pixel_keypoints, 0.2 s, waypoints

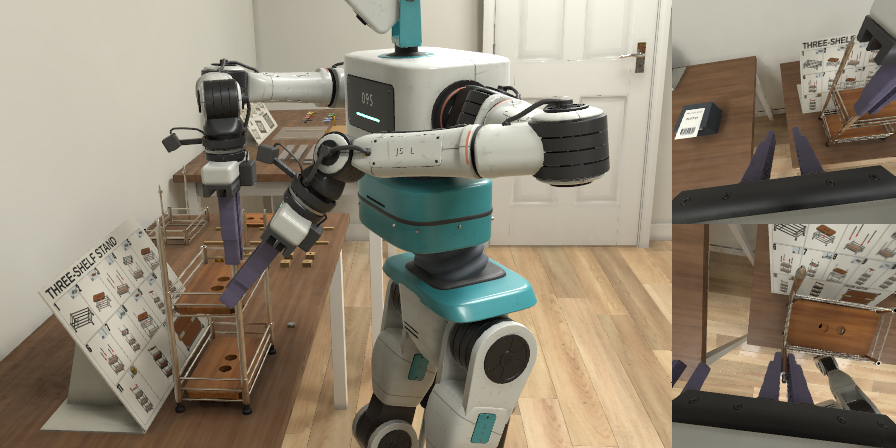R -170 52 1248, 4 95 31, 11 -31 94, 11. L -149 99 1093, -61 73 30, 10 -31 95, 32. Base. Camera 729, -4 -95 -31

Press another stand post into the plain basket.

R392436499397543503400537495 L446511498402589500394610500 B500500500
